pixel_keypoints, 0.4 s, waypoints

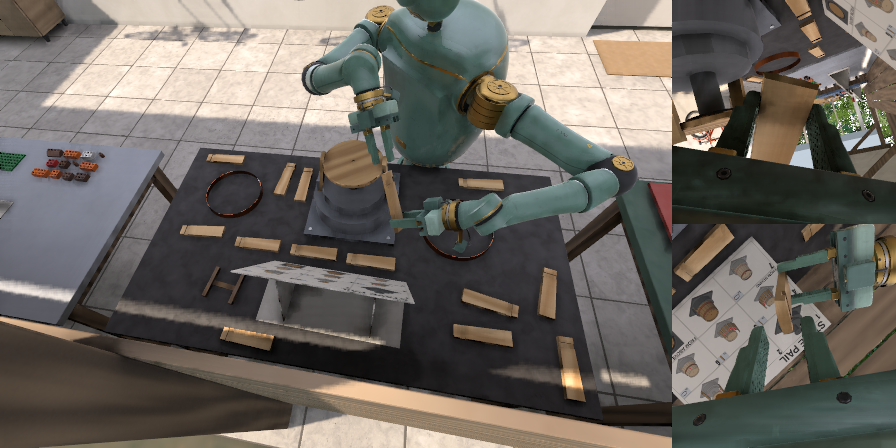R 113 -159 780, 26 93 26, 77 -4 -64, 30. L 162 -11 817, -76 5 65, -59 37 -72, 42. Base. Camera 943, -6 -52 -85

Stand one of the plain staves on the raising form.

R534327501537405501554400501 L608486497557495503566485492 B500500499
